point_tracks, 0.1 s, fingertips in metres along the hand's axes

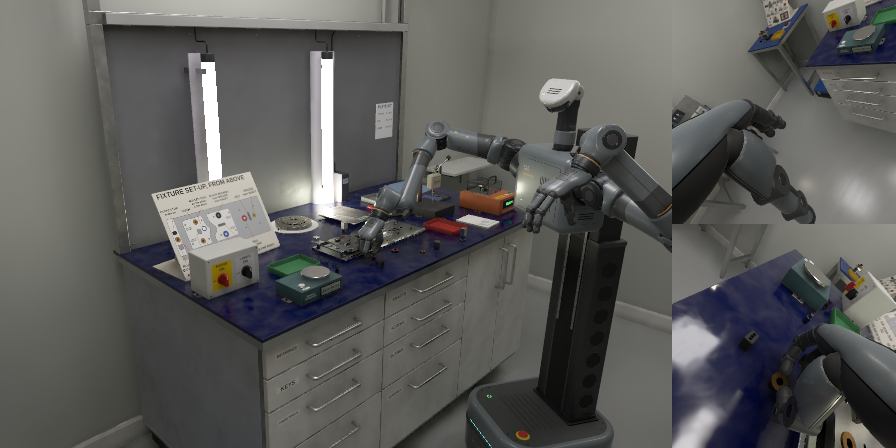R 123 116 1923, -1 95 31, -70 22 -68, 5, tips 16 30 107, 25 59 108, 6 44 70, -13 40 62. L 509 -4 1298, 0 95 32, 97 -8 24, 96, tips 17 13 122, 29 -106 123, 6 -107 125, -18 -107 121. Base. Camera 733, 0 -95 -32
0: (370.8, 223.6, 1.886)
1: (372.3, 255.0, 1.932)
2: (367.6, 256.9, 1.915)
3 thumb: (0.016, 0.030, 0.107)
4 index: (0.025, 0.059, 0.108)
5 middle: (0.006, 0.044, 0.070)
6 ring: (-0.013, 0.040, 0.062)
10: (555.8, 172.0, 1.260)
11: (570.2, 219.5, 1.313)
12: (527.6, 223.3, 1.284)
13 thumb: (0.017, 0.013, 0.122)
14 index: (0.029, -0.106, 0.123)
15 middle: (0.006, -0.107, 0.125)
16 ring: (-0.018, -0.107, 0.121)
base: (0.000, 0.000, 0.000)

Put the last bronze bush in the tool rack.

0: (371.0, 220.8, 1.883)
1: (372.2, 252.4, 1.927)
2: (368.1, 254.1, 1.912)
3 thumb: (0.017, 0.032, 0.107)
4 index: (0.025, 0.057, 0.108)
5 middle: (0.006, 0.044, 0.067)
6 ring: (-0.013, 0.040, 0.060)
10: (555.9, 171.9, 1.261)
11: (570.2, 219.4, 1.313)
12: (527.7, 223.1, 1.284)
